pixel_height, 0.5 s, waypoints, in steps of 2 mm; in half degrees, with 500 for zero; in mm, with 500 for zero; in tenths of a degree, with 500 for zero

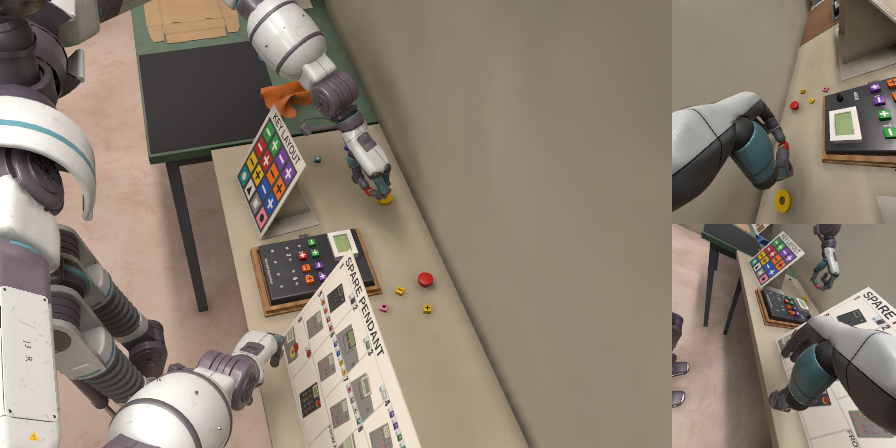R -136 1217 699, 2 100 6, 37 -6 93, 70, tips 21 13 153, 30 103 155, 6 104 155. L 101 1188 1180, 11 99 0, -70 8 71, 4, tips 24 -40 133, 27 -72 135, 8 -56 78. Base. Camera 2094, 1 74 67, 100 -1 0

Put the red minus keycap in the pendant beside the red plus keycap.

R256376438t500500500i500500500m500500500 L338209457500433496497t501490496i501509496m500500500 B500500500
